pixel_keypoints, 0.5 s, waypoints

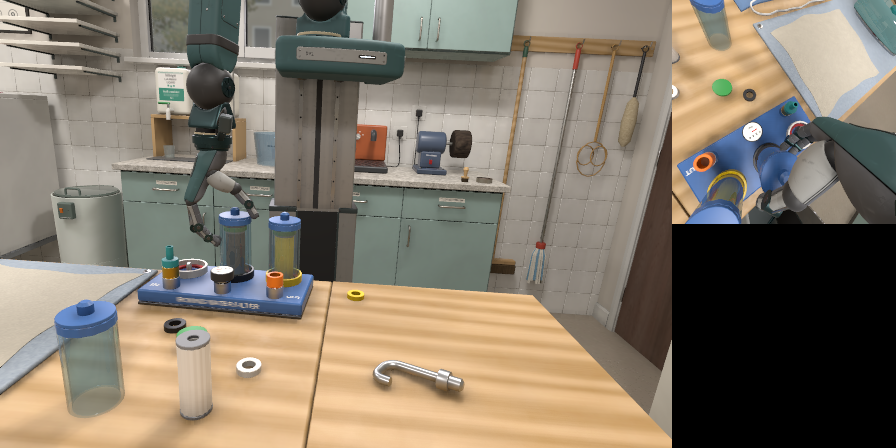R -183 2 716, 55 77 31, -82 58 2, 67, tips 16 6 125, 21 88 125, 4 88 125. Base. Camera 325, 5 -96 -26

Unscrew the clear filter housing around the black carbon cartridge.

R375429417407478532392524470t499512500i500490500m500494500 B500500500
